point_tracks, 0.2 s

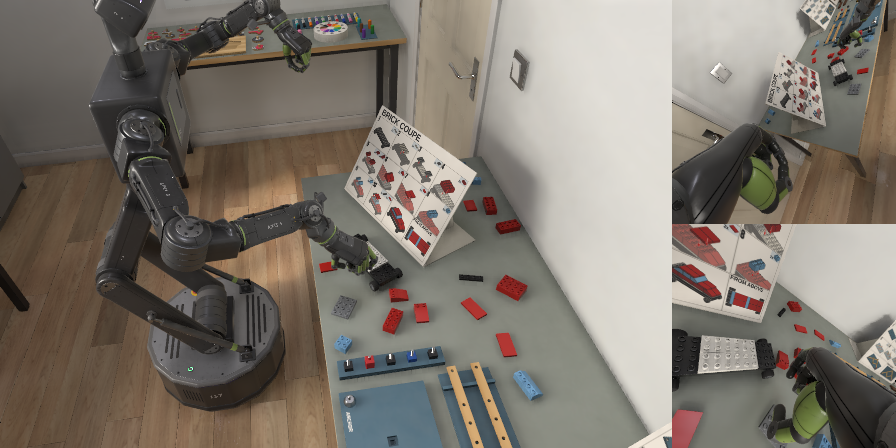R 46 119 1312, 5 75 66, 99 3 -12, 25, tips 17 19 106, 16 74 108, 7 43 74, -10 41 66, -22 39 60. L -120 -486 1628, 5 74 67, -85 -32 42, 0, tips 17 -42 106, 20 -51 108, 7 -45 64, -10 -42 57, -21 -42 52. Base. Camera 1061, -5 -74 -68
0: (351.5, 234.9, 1.233)
1: (344.3, 268.9, 1.314)
2: (361.6, 269.7, 1.309)
3: (0.017, 0.019, 0.106)
4: (0.016, 0.074, 0.108)
5: (0.007, 0.043, 0.074)
6: (-0.010, 0.041, 0.066)
7: (-0.022, 0.039, 0.060)
10: (293.5, 34.3, 1.547)
11: (295.0, 70.7, 1.632)
12: (300.1, 72.0, 1.623)
13: (0.017, -0.042, 0.106)
14: (0.020, -0.051, 0.108)
15: (0.007, -0.045, 0.064)
16: (-0.010, -0.042, 0.057)
17: (-0.021, -0.042, 0.052)
base: (0.000, 0.000, 0.000)

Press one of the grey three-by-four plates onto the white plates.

0: (344.6, 247.3, 1.220)
1: (337.8, 279.4, 1.305)
2: (354.9, 282.2, 1.295)
4: (0.016, 0.075, 0.108)
6: (-0.010, 0.040, 0.066)
7: (-0.021, 0.039, 0.059)
10: (293.5, 34.2, 1.547)
11: (295.0, 70.7, 1.632)
12: (300.1, 71.9, 1.623)
13: (0.021, -0.062, 0.091)
14: (0.023, -0.032, 0.093)
17: (-0.022, -0.042, 0.052)
